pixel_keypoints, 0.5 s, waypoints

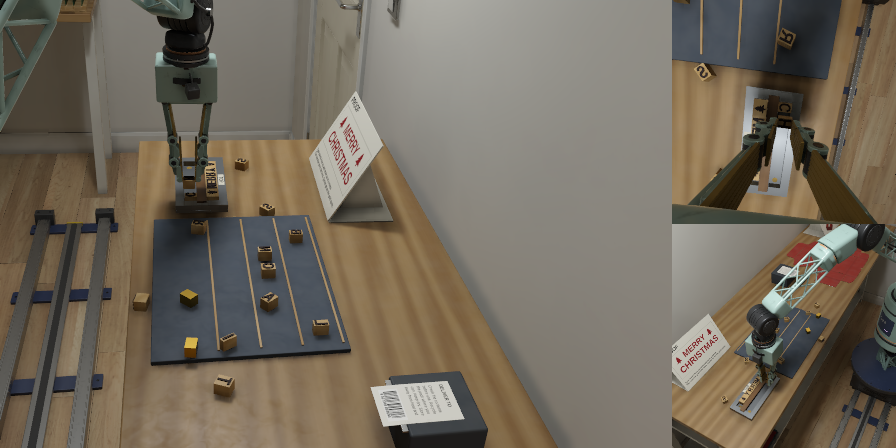R -311 -116 1627, -8 86 50, -98 2 -19, 24. Base. Camera 820, 7 -86 -51

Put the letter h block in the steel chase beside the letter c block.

R352344502361422502345423503 B500500500
